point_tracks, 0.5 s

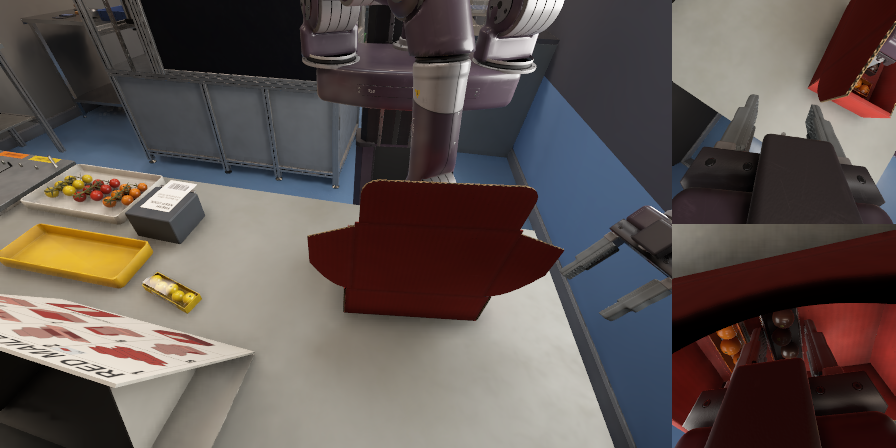R 146 110 629, -1 73 68, -100 -5 5, 48. L 361 94 429, -59 67 45, -23 -67 70, 60. Base. Camera 527, 0 -74 -68
0: (416.3, 235.2, 0.547)
1: (421.8, 276.9, 0.627)
2: (388.9, 274.9, 0.630)
10: (683.9, 233.7, 0.375)
11: (568.3, 267.5, 0.457)
12: (615.2, 314.5, 0.401)
base: (0.000, 0.000, 0.000)

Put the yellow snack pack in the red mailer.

0: (423.9, 205.3, 0.500)
1: (428.8, 254.4, 0.581)
2: (393.2, 252.5, 0.584)
10: (683.8, 233.5, 0.375)
11: (568.3, 267.4, 0.457)
12: (615.3, 314.4, 0.401)
